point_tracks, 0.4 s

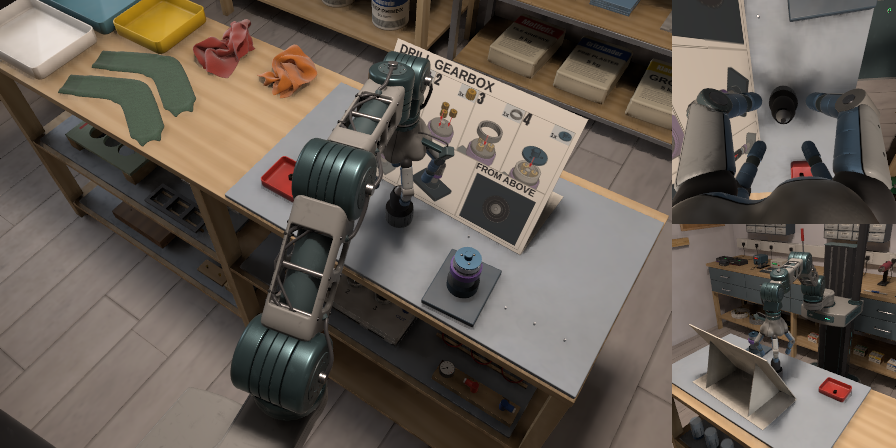R 130 -90 1212, 6 60 80, -99 12 -2, 84, tips 0 -51 157, 51 0 158, 0 51 157, -51 0 158. Camera 1063, -6 -60 -80
0: (401.3, 135.2, 1.116)
1: (425.0, 175.1, 1.213)
2: (374.0, 181.0, 1.211)
3: (0.000, -0.051, 0.157)
4: (0.051, 0.000, 0.158)
5: (0.000, 0.051, 0.157)
6: (-0.051, 0.000, 0.158)

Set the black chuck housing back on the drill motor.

0: (400.7, 155.5, 1.161)
1: (421.1, 192.7, 1.257)
2: (376.9, 197.8, 1.256)
3: (0.000, -0.046, 0.157)
4: (0.046, 0.000, 0.158)
5: (0.000, 0.047, 0.157)
6: (-0.046, 0.000, 0.158)
